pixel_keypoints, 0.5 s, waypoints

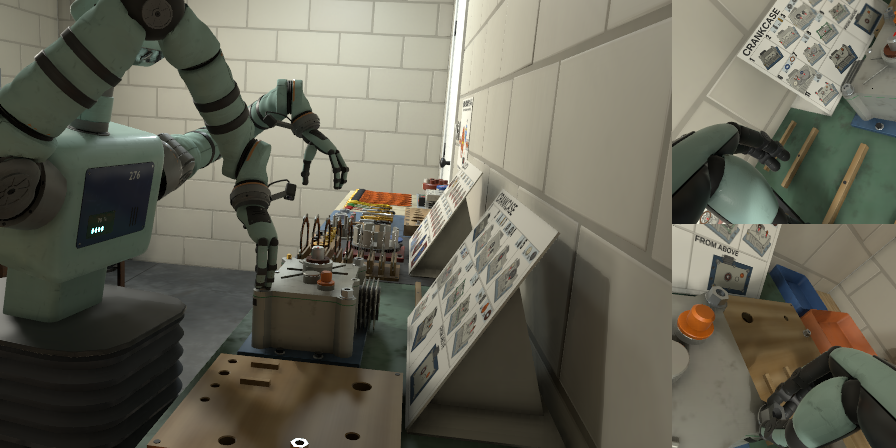R -113 86 934, -6 98 19, 32 20 -93, 11, tips 12 28 105, 18 51 107, 3 51 105. L -31 -90 1294, -6 98 18, -89 -13 44, 66, tips 13 0 105, 20 -79 106, 5 -78 105. Camera 1241, 6 -98 -18

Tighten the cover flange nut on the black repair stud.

R429468501420577500434586502t500498500i500504500m500504500 L488352501467433502504439500t500500500i500500500m501500500
